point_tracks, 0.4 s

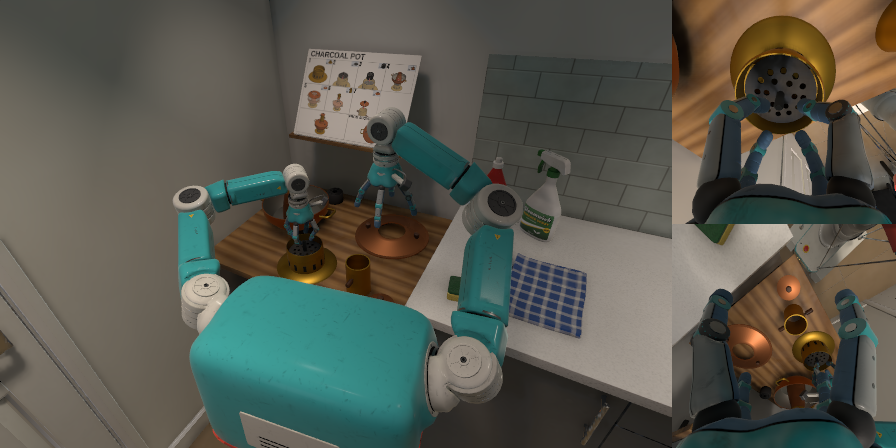R 124 -42 978, 6 81 58, -94 -16 31, 126, tips 0 -73 123, 72 0 123, 0 72 123, -72 0 123. L -108 39 1249, 3 80 60, 96 15 -25, 43, tips 0 28 123, 29 0 123, 0 -28 123, -28 0 123. Base. Camera 882, -6 -81 -58
0: (384.8, 163.3, 0.908)
1: (413.0, 210.4, 0.955)
2: (356.4, 202.2, 1.001)
3: (0.000, -0.073, 0.123)
4: (0.072, 0.000, 0.123)
5: (0.000, 0.072, 0.123)
6: (-0.072, 0.000, 0.123)
10: (297.9, 204.4, 1.177)
11: (310.6, 236.6, 1.241)
12: (292.3, 233.5, 1.257)
13: (0.000, 0.028, 0.123)
14: (0.029, 0.000, 0.123)
15: (0.000, -0.028, 0.123)
16: (-0.028, 0.000, 0.123)
base: (0.000, 0.000, 0.000)

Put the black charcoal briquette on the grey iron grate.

0: (384.8, 163.3, 0.908)
1: (413.0, 210.4, 0.954)
2: (356.4, 202.2, 1.000)
10: (294.7, 185.6, 1.123)
11: (308.2, 220.4, 1.187)
12: (289.3, 217.4, 1.203)
